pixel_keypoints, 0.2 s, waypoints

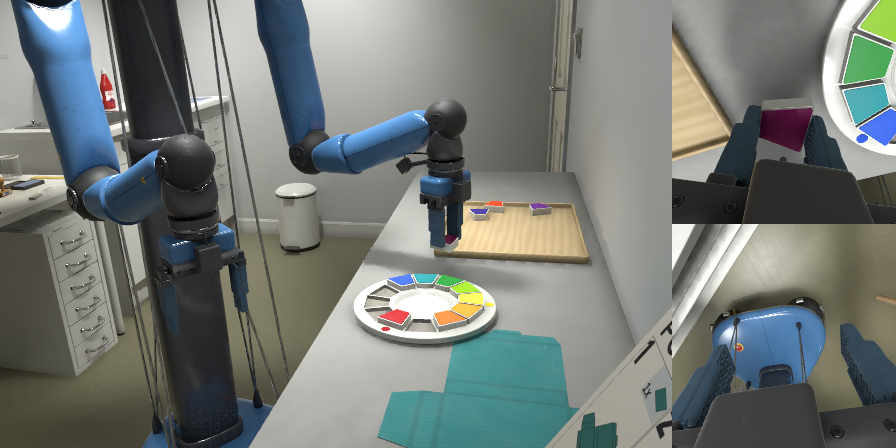R -187 129 855, 6 94 32, -83 23 -51, 94. L 210 24 1121, 7 94 32, -73 27 -63, 40. Camera 474, -6 -94 -32

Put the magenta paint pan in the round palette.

L597433471586533474607521469
